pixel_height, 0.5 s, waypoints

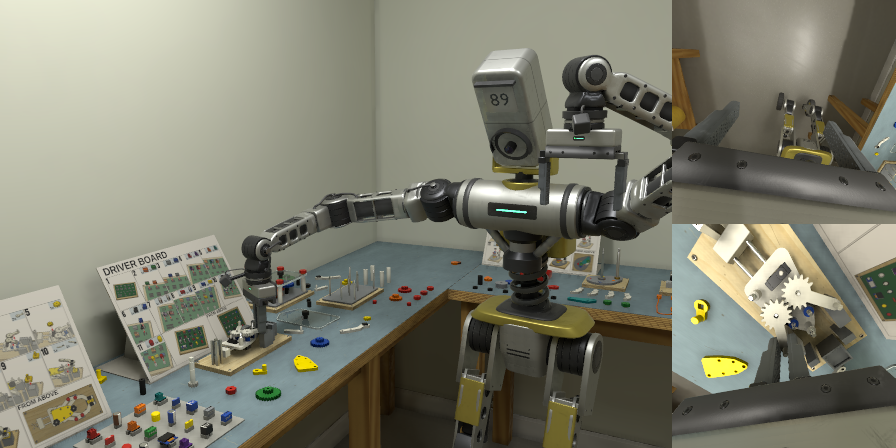R -209 557 1524, -1 100 1, -50 -1 87, 11. L 413 167 1042, 0 100 0, -79 0 61, 110. Base. Camera 629, 0 19 98, 100 2 0

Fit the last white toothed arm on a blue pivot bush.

R260328065500500500489 L579199462
